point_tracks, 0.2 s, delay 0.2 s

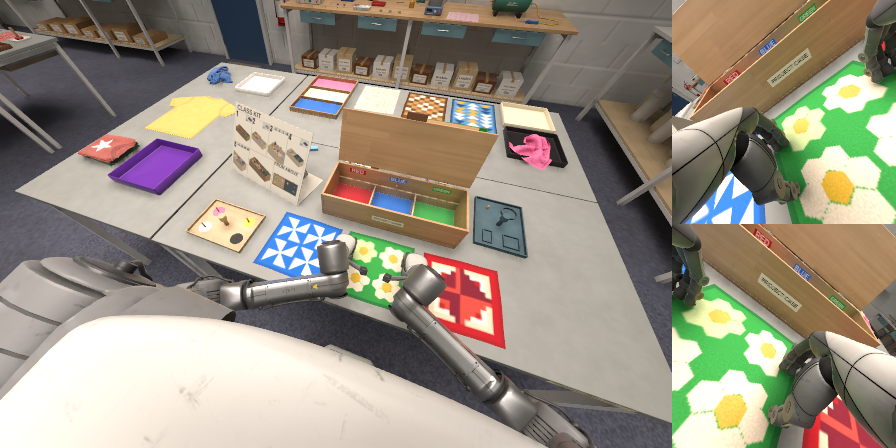R 232 174 764, 0 58 81, 32 -77 55, 55, tips 13 15 134, 25 87 135, 6 87 135, -11 87 131. L 41 122 800, 0 58 81, -32 77 -55, 55, tips 13 -15 134, 25 -86 135, 6 -87 135, -11 -87 131. Base. Head 20 54. Camera 743, 0 -58 -82
0: (413.0, 257.9, 0.666)
1: (401.4, 284.2, 0.743)
2: (404.8, 264.3, 0.785)
3: (0.013, 0.015, 0.134)
4: (0.025, 0.087, 0.135)
5: (0.006, 0.087, 0.135)
6: (-0.011, 0.087, 0.131)
10: (348.1, 239.6, 0.703)
11: (343.4, 266.3, 0.780)
12: (349.4, 248.3, 0.821)
13: (0.013, -0.015, 0.134)
14: (0.025, -0.086, 0.135)
15: (0.006, -0.087, 0.135)
16: (-0.011, -0.087, 0.131)
base: (0.000, 0.000, 0.000)
head: (0.351, 0.951)

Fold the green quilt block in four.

0: (412.6, 259.0, 0.671)
1: (401.1, 284.9, 0.748)
2: (404.5, 265.1, 0.789)
5: (0.006, 0.086, 0.135)
10: (347.9, 240.6, 0.708)
11: (343.2, 267.0, 0.785)
12: (349.3, 249.1, 0.826)
14: (0.025, -0.087, 0.135)
15: (0.006, -0.086, 0.135)
base: (0.000, 0.000, 0.001)
